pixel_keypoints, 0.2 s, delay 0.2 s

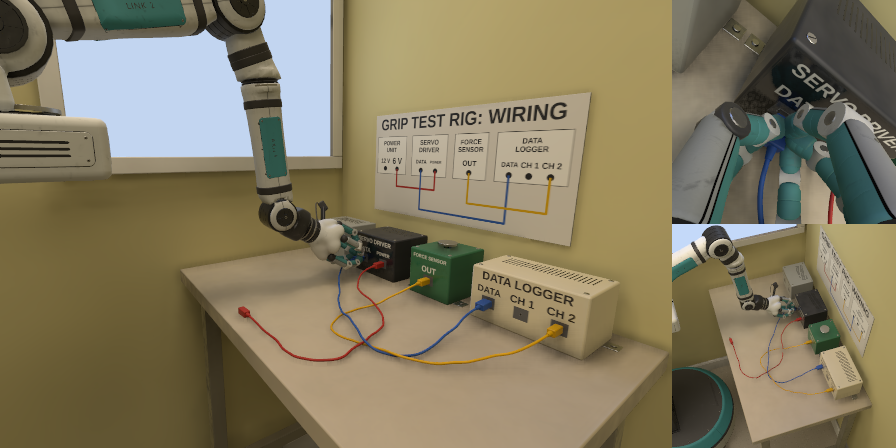R 53 78 943, 72 40 57, 42 39 -82, 7, tips 0 -9 143, 10 -3 143, 5 8 143, -5 16 145, -12 -12 145. Camera 315, 1 -98 -20

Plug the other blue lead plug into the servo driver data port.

R489517507521540503525545510t500511493i482506487m489483485r509477485l521516484
